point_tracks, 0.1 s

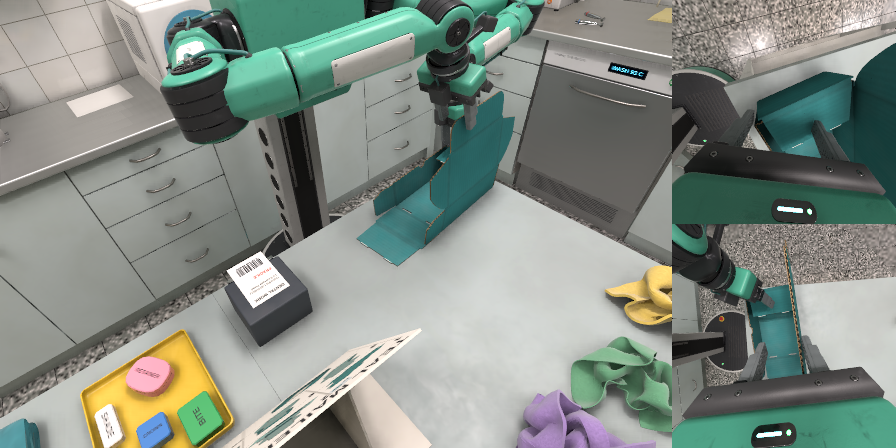R 237 -208 745, 36 47 80, 69 45 -57, 51. L 299 -183 962, 14 87 47, 18 45 -88, 86. Camera 625, -10 -72 -68
0: (448.5, 67.6, 0.648)
1: (440.6, 111.6, 0.765)
2: (472.0, 122.0, 0.724)
10: (453.3, 102.4, 0.905)
11: (463.1, 156.9, 0.916)
12: (444.2, 145.2, 1.008)

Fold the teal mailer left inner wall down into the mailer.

0: (448.7, 67.8, 0.648)
1: (440.8, 111.7, 0.765)
2: (472.1, 122.2, 0.724)
10: (455.4, 104.4, 0.900)
11: (463.6, 159.4, 0.919)
12: (444.8, 145.0, 1.008)
